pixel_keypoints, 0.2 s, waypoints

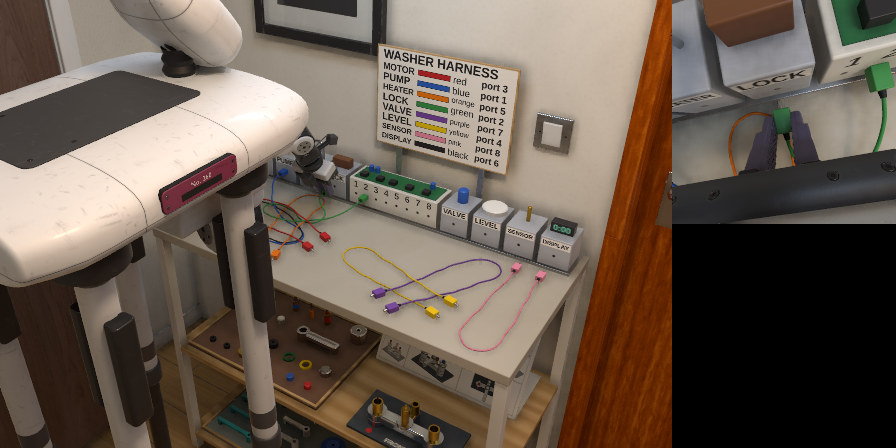R -28 -95 1907, 29 53 80, 82 29 -49, 17. Base. Camera 965, -1 -85 -52

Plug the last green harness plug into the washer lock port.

R476407502488445500493447504 B500500500
